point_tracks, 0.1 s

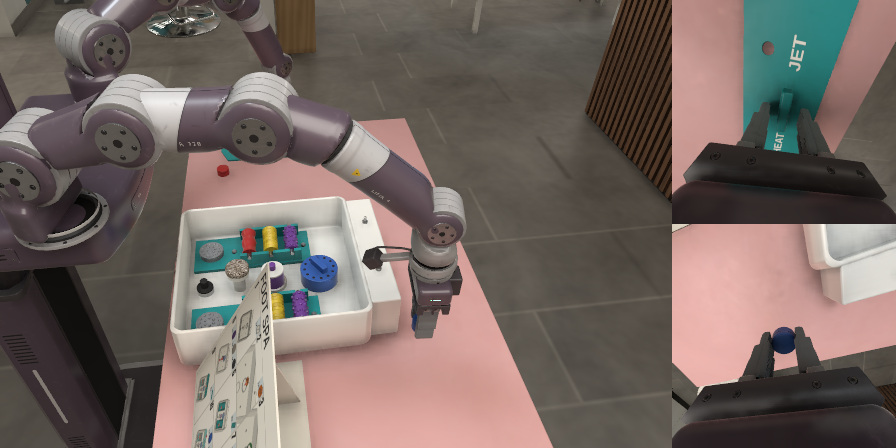R 140 158 885, -1 75 66, -4 -66 75, 31. L -152 -242 1540, 0 75 66, -11 -66 74, 40. Base. Camera 1637, 0 -75 -66
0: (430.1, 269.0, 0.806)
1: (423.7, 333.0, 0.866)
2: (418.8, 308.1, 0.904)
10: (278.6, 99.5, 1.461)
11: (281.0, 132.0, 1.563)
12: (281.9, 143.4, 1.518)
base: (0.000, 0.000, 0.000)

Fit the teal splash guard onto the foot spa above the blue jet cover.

0: (430.2, 269.0, 0.806)
1: (423.3, 331.0, 0.869)
2: (419.1, 309.8, 0.901)
10: (278.6, 100.3, 1.462)
11: (281.0, 132.7, 1.564)
12: (281.8, 144.1, 1.519)
